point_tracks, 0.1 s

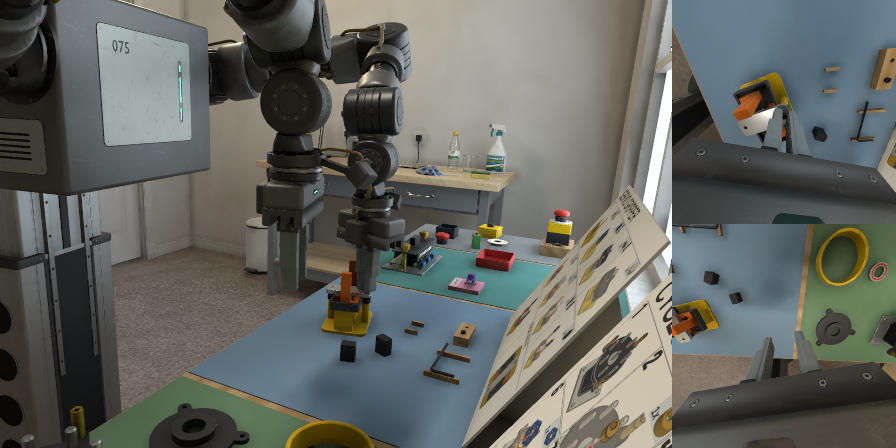R -53 63 607, -4 97 23, -19 21 -96, 30. L 52 101 830, -4 97 22, 70 19 -69, 7. Base. Camera 361, 4 -97 -23
0: (295.1, 178.2, 0.580)
1: (298.2, 267.5, 0.631)
2: (287.3, 280.1, 0.583)
10: (369.9, 213.7, 0.803)
11: (371.7, 284.5, 0.821)
12: (359.8, 280.1, 0.839)
base: (0.000, 0.000, 0.000)

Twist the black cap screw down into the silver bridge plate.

0: (295.6, 178.5, 0.580)
1: (298.8, 267.9, 0.631)
2: (287.9, 280.5, 0.583)
10: (369.8, 215.0, 0.803)
11: (368.7, 285.4, 0.822)
12: (363.2, 281.5, 0.839)
